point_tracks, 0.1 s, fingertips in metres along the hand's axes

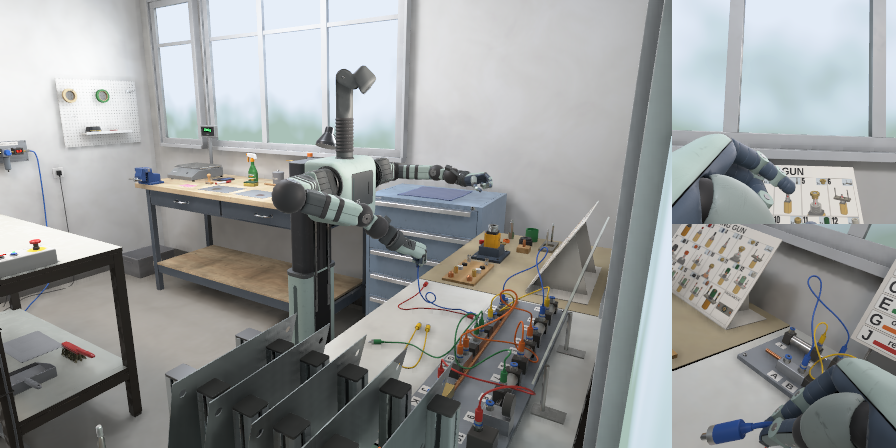R 260 123 1455, 28 71 65, 93 -1 -38, 0, tips 11 37 105, 14 43 106, 5 38 53, -8 36 47. L 575 -141 1798, 5 63 -78, -87 40 27, 16, tips 13 -19 104, 13 -60 105, 5 -36 62, -8 -33 56. Base. Camera 632, -1 -97 -25
0: (411.9, 235.9, 1.377)
1: (415.1, 262.4, 1.458)
2: (421.5, 262.5, 1.451)
3 thumb: (0.011, 0.037, 0.105)
4 index: (0.014, 0.043, 0.106)
5 middle: (0.005, 0.038, 0.053)
6 ring: (-0.008, 0.036, 0.047)
10: (475.4, 169.8, 1.891)
11: (479.7, 188.5, 1.803)
12: (488.7, 184.5, 1.793)
13 thumb: (0.013, -0.019, 0.104)
14 index: (0.013, -0.060, 0.105)
15 middle: (0.005, -0.036, 0.062)
16 ring: (-0.008, -0.033, 0.056)
base: (0.000, 0.000, 0.000)

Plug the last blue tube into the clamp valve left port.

0: (418.5, 244.1, 1.398)
1: (421.9, 268.3, 1.484)
2: (428.1, 268.8, 1.475)
3 thumb: (0.015, 0.062, 0.094)
4 index: (0.019, 0.019, 0.094)
5 middle: (0.005, 0.037, 0.053)
10: (475.6, 169.9, 1.891)
11: (479.9, 188.6, 1.803)
12: (488.9, 184.6, 1.793)
15 middle: (0.005, -0.037, 0.062)
